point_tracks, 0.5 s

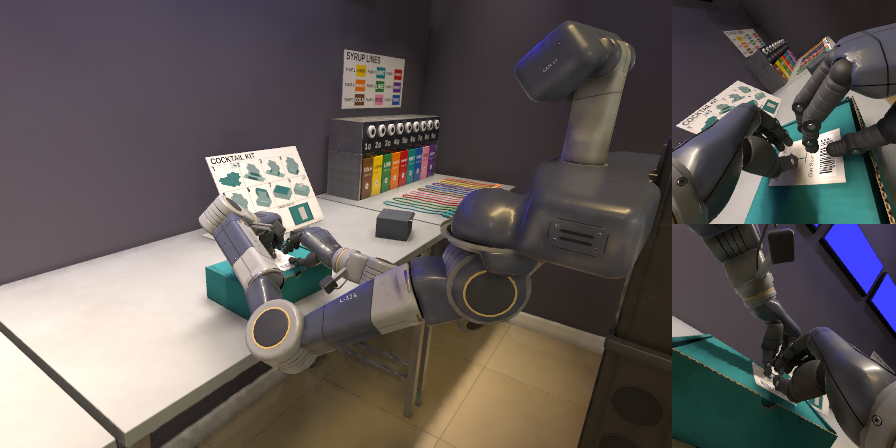R -105 72 982, -67 32 67, -38 -92 6, 9, tips 15 35 124, 21 59 125, 4 60 125, -12 61 121, -27 63 109. L -149 59 1036, 12 72 69, -32 68 -66, 13, tips 16 -29 126, 21 -57 125, 4 -57 126, -12 -57 121, -27 -59 109. Base. Camera 1368, 4 -95 -31
0: (323.4, 238.7, 0.901)
1: (292.5, 259.8, 0.981)
2: (287.7, 248.2, 0.983)
3: (0.015, 0.035, 0.124)
4: (0.021, 0.059, 0.125)
5: (0.004, 0.060, 0.125)
6: (-0.012, 0.061, 0.121)
7: (-0.027, 0.063, 0.109)
10: (263.2, 211.3, 0.954)
11: (271.8, 252.0, 1.025)
12: (277.3, 242.3, 1.047)
13: (0.016, -0.029, 0.126)
14: (0.021, -0.057, 0.125)
15: (0.004, -0.057, 0.126)
16: (-0.012, -0.057, 0.121)
17: (-0.027, -0.059, 0.109)
base: (0.000, 0.000, 0.000)

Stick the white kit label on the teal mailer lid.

0: (311.8, 231.2, 0.904)
1: (285.2, 258.9, 0.981)
2: (280.3, 249.6, 0.985)
3: (0.015, 0.037, 0.124)
4: (0.021, 0.057, 0.125)
5: (0.004, 0.057, 0.125)
6: (-0.012, 0.058, 0.121)
7: (-0.027, 0.060, 0.109)
10: (254.0, 209.6, 0.972)
11: (263.2, 249.3, 1.045)
12: (268.4, 240.6, 1.065)
13: (0.013, -0.032, 0.125)
14: (0.021, -0.056, 0.125)
15: (0.004, -0.056, 0.125)
